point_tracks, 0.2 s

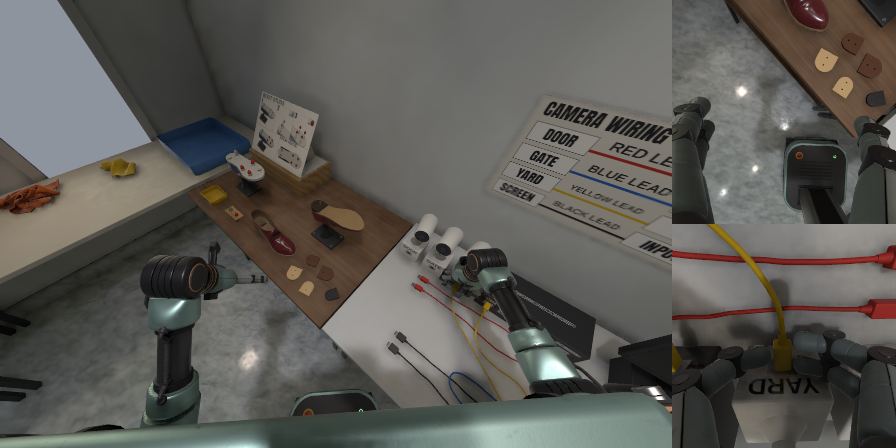R 423 228 796, 9 54 84, -78 -49 40, 18, tips 0 -19 129, 12 16 131, -12 16 131. L -270 152 597, -2 28 96, 100 -4 4, 126, tips 0 75 145, 12 -74 147, -12 -74 147. Base. Camera 786, 0 -65 -76
0: (467.8, 275.4, 0.695)
1: (459.3, 290.3, 0.788)
2: (448.7, 283.9, 0.803)
3: (0.000, -0.019, 0.129)
4: (0.012, 0.016, 0.131)
5: (-0.012, 0.016, 0.131)
10: (210.9, 278.3, 0.482)
11: (261.5, 278.6, 0.600)
12: (205.9, 281.5, 0.595)
13: (0.000, 0.075, 0.145)
14: (0.012, -0.074, 0.147)
15: (-0.012, -0.074, 0.147)
base: (0.000, 0.000, 0.000)

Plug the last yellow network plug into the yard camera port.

0: (468.7, 275.2, 0.675)
1: (461.2, 291.4, 0.765)
2: (447.6, 283.2, 0.784)
3: (0.000, -0.023, 0.130)
4: (0.012, 0.022, 0.130)
5: (-0.012, 0.022, 0.130)
10: (210.8, 278.4, 0.482)
11: (261.4, 278.7, 0.600)
12: (205.8, 281.5, 0.594)
